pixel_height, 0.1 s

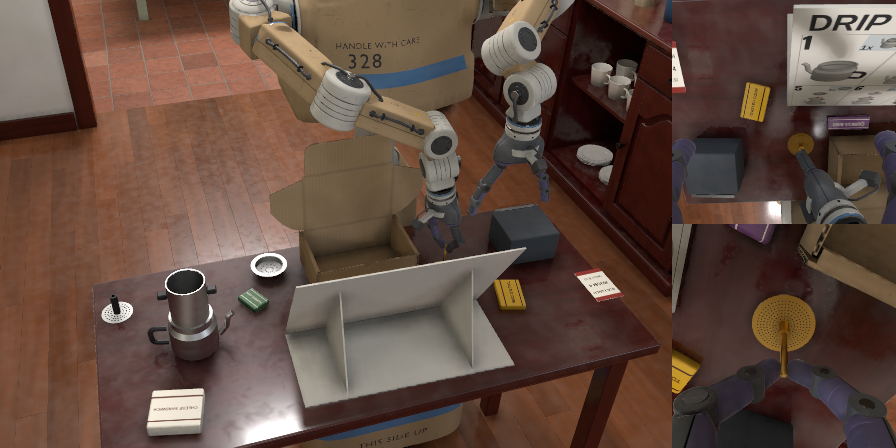R 242 1014 1255, 16 98 13, -62 0 78, 2, tips 0 -10 146, 0 9 147. L 323 792 1109, 0 100 0, -96 0 -28, 126, tips 0 75 146, 0 -74 147. Base. Camera 1091, 0 61 80, 100 0 0

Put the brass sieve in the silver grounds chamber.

R445244077500500500498t500506498i500492497 L509201299500500500500 B500500500
